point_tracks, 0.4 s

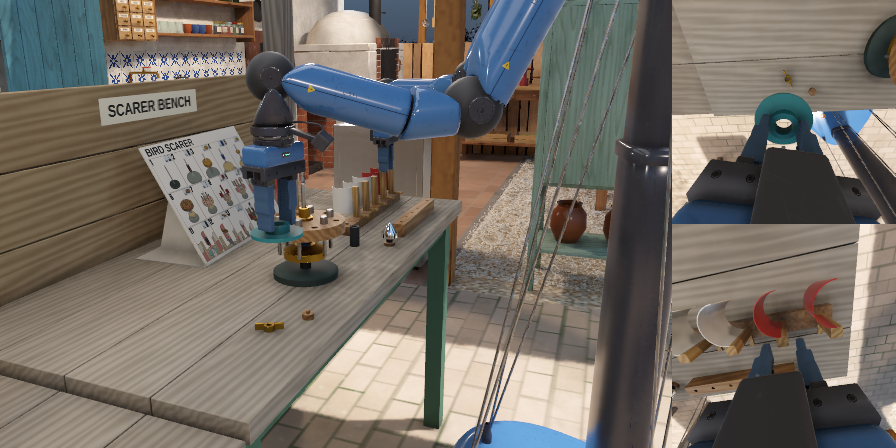R 151 -174 1843, 2 96 28, 40 -26 88, 34. L -95 -7 976, 2 96 28, 60 -23 77, 40. Base. Camera 464, -2 -96 -27
0: (385.1, 125.8, 1.810)
1: (382.0, 167.2, 1.819)
2: (387.8, 164.0, 1.867)
10: (272.6, 144.4, 0.943)
11: (288.2, 214.8, 0.999)
12: (263.0, 223.1, 0.953)
base: (0.000, 0.000, 0.000)

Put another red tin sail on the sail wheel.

0: (385.5, 133.5, 1.814)
1: (382.5, 174.8, 1.824)
2: (388.1, 171.4, 1.871)
10: (272.6, 144.2, 0.943)
11: (286.1, 215.4, 0.995)
12: (265.3, 222.3, 0.957)
